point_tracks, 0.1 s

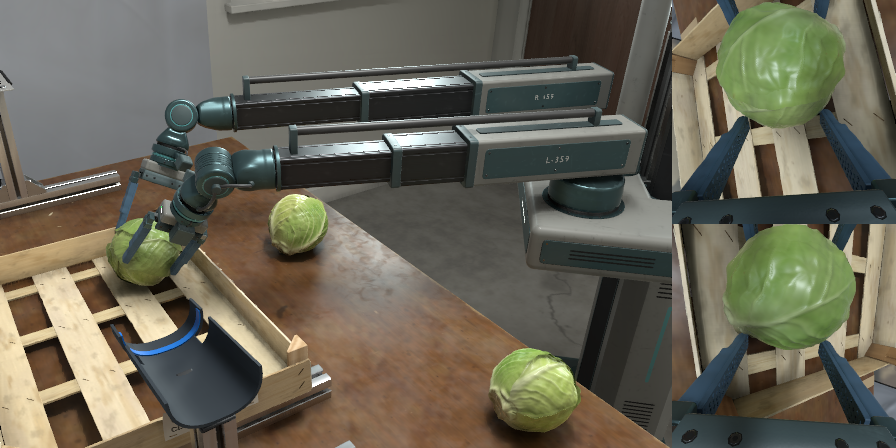R -378 16 1309, -31 95 -1, -80 -27 -54, 80. L -334 69 1213, -57 64 51, 80 27 54, 80. Camera 752, 1 -87 -50
0: (161.6, 172.9, 1.310)
1: (166.1, 237.6, 1.336)
2: (117.4, 224.2, 1.282)
10: (181.1, 218.6, 1.151)
11: (176.7, 267.7, 1.240)
12: (124.6, 254.4, 1.186)

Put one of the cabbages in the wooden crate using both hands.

0: (162.6, 178.8, 1.309)
1: (166.7, 243.9, 1.330)
2: (117.9, 229.8, 1.278)
10: (182.8, 221.8, 1.162)
11: (178.6, 269.3, 1.252)
12: (127.1, 255.8, 1.199)
